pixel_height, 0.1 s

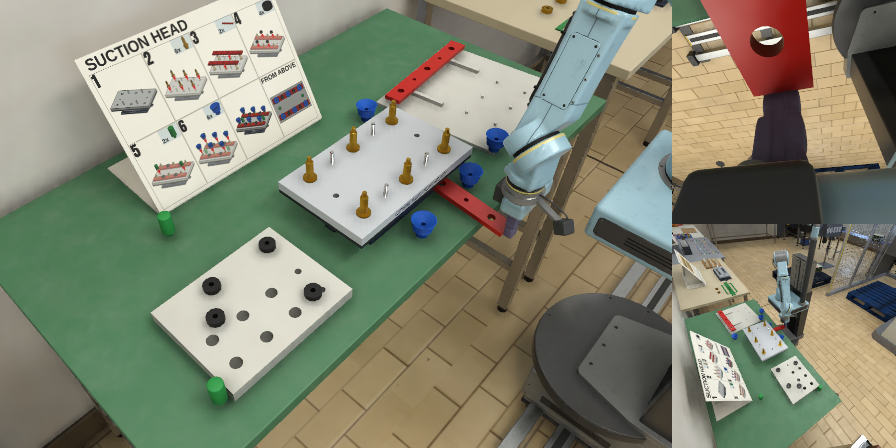R 317 760 693, 2 100 -1, 68 0 74, 0. Base. Camera 769, 0 73 68, 100 0 0

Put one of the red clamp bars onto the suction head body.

R504224009501501502500 B500500500
